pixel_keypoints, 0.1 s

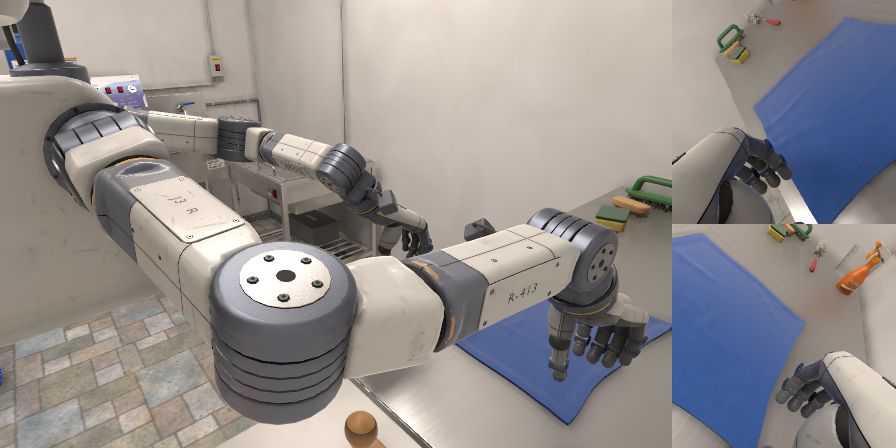R 288 164 504, 7 91 40, 80 -29 52, 41, tips 15 19 124, 21 75 125, 4 75 125, -12 76 122, -28 78 110. L 121 76 731, 7 91 41, -90 23 -37, 41, tips 15 -19 124, 21 -75 125, 4 -75 125, -12 -76 122, -28 -78 110. Camera 441, -4 -92 -39

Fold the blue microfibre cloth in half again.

R747593538717730536742697533t500500500i500500500m500500500r500501500l500500500 L575487509559587507590571509t500500500i500500500m500500500r500499500l500500500
